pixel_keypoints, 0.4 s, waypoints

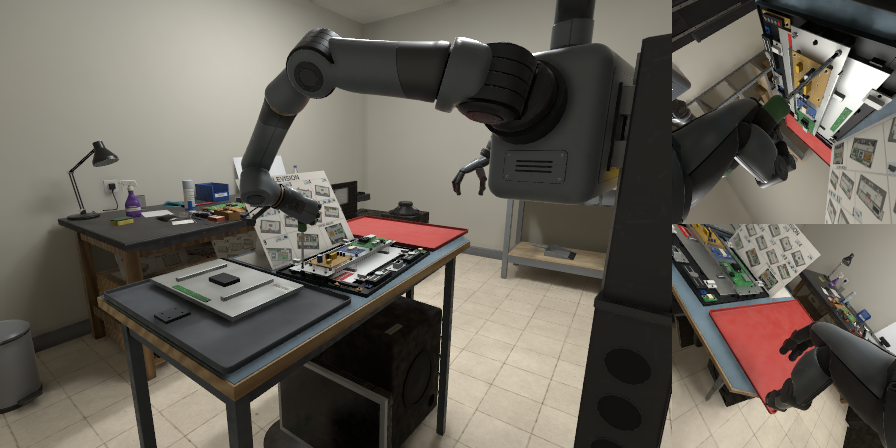R 508 -124 1380, 1 98 22, -97 -4 22, 63, tips 16 7 123, 27 86 125, 6 86 125, -16 86 121. L -72 -27 1043, 17 0 98, -90 -41 16, 0, tips 23 -35 94, 25 -42 68, 6 -41 66, -13 -38 60. Base. Camera 370, -1 -98 -22

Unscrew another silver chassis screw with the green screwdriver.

R634403500641450501621450499t500501500i500499500m500501500r500500500 L468483500463483498469488503t500499499i500501498m500502497r500501499 B500500500
